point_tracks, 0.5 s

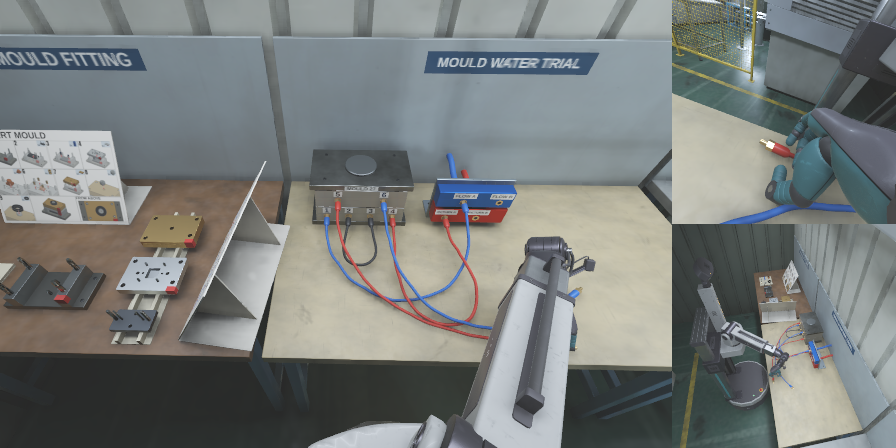R 556 268 815, 37 61 70, -10 78 -62, 15, tips 17 24 104, 17 72 105, 6 36 87, -8 31 78, -18 32 70. Base. Camera 823, 0 -66 -75
0: (564.7, 310.8, 0.730)
1: (556.4, 324.2, 0.826)
2: (561.0, 337.9, 0.804)
3: (0.017, 0.024, 0.104)
4: (0.017, 0.072, 0.105)
5: (0.006, 0.036, 0.087)
6: (-0.008, 0.031, 0.078)
7: (-0.018, 0.032, 0.070)
base: (0.000, 0.000, 0.000)

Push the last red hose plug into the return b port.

0: (563.9, 324.0, 0.734)
1: (556.3, 335.8, 0.828)
2: (560.7, 349.9, 0.807)
5: (0.006, 0.036, 0.086)
6: (-0.008, 0.031, 0.077)
7: (-0.018, 0.033, 0.070)
